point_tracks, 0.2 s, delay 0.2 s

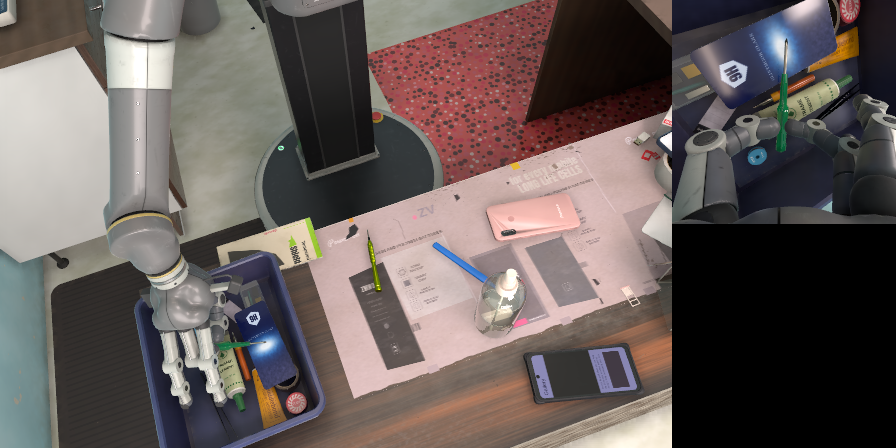R -205 211 954, 26 75 60, -9 64 -76, 4, tips 0 -17 158, 30 96 176, 0 11 161, -30 95 176. Camera 930, -11 -50 -86
0: (185.7, 299.5, 0.881)
1: (217.2, 340.7, 0.963)
2: (213.5, 352.3, 0.944)
3: (0.000, -0.017, 0.158)
4: (0.030, 0.096, 0.176)
5: (0.000, 0.011, 0.161)
6: (-0.030, 0.095, 0.176)

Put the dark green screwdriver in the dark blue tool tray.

0: (186.2, 299.6, 0.885)
1: (217.1, 341.9, 0.965)
2: (214.1, 351.3, 0.949)
3: (0.000, -0.013, 0.156)
4: (0.030, 0.097, 0.176)
5: (0.000, 0.005, 0.158)
6: (-0.030, 0.096, 0.176)
